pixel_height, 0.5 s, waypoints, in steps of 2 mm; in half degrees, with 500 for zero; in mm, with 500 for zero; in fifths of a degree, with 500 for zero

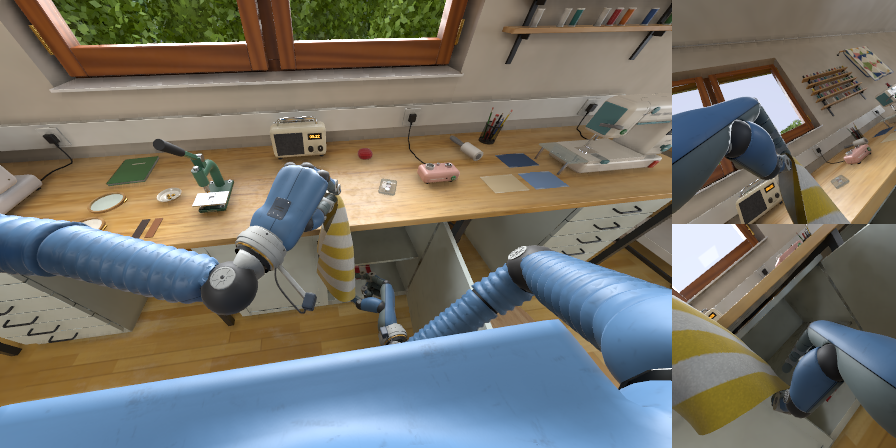R 70 794 434, -75 29 59, 62 0 79, 30, tips 26 36 198, 27 114 200, 11 70 120, -18 65 106. L -9 354 441, 37 53 76, -23 85 -48, 0, tips 25 -62 198, 30 -84 201, 11 -72 102, -18 -69 90. Head -8 46. Camera 1414, 0 72 69, 100 0 0

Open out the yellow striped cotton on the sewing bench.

R353282311500500500493t500505500i500495500m500500500r500500499 L331193530t506467487i507535484m500501500r500500500
